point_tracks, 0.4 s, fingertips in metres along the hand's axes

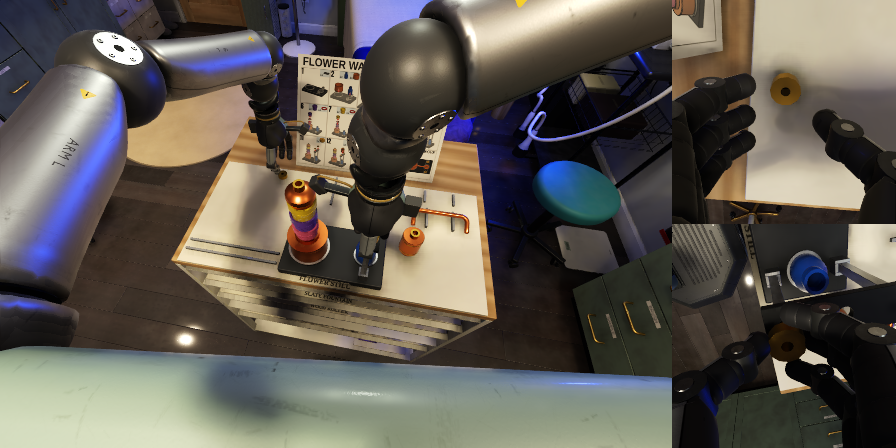R 60 18 485, 4 44 90, 25 -87 42, 21, tips 0 -18 145, 23 7 144, 0 21 147, -23 7 144. L -161 -177 797, 0 53 85, -12 84 -53, 40, tips 0 30 145, 23 -28 147, 0 -28 146, -23 -28 147. Base. Head 3 58. Camera 1515, 0 -53 -85
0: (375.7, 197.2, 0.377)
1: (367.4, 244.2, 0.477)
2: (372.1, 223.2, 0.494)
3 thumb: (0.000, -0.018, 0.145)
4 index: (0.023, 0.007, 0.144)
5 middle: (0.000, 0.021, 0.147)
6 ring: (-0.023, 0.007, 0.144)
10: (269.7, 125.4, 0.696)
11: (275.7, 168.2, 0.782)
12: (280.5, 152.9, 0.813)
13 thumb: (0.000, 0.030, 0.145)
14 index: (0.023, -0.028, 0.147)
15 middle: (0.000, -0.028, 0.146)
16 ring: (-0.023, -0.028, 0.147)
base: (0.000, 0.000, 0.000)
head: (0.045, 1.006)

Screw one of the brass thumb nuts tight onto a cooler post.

0: (375.5, 200.6, 0.385)
1: (368.2, 242.2, 0.487)
2: (371.1, 229.2, 0.498)
3 thumb: (0.000, -0.008, 0.142)
5 middle: (0.000, 0.001, 0.141)
10: (269.8, 125.4, 0.696)
11: (275.7, 168.2, 0.782)
12: (280.6, 152.9, 0.813)
15 middle: (0.000, -0.028, 0.147)
